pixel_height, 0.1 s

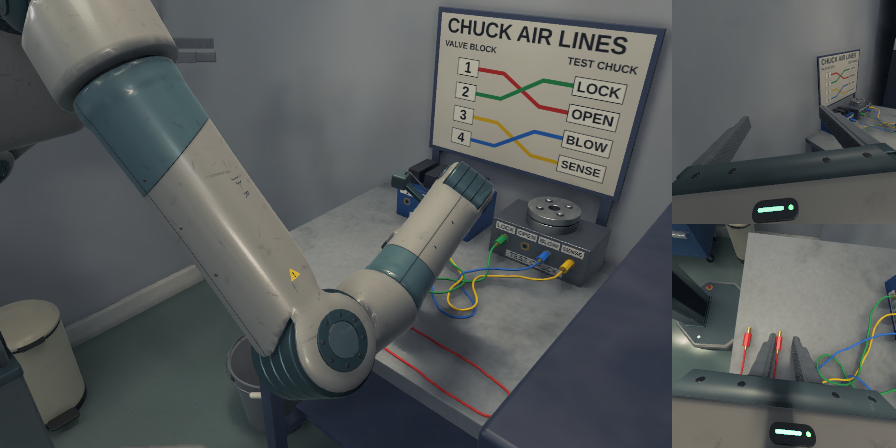R 80 559 773, -35 85 40, 75 0 66, 30. L -306 264 1295, 97 7 23, 23 2 -97, 128. Base. Camera 629, -1 50 87, 100 2 0

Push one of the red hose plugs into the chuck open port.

R384282062500498500500 L209048365500500500500 B500500500
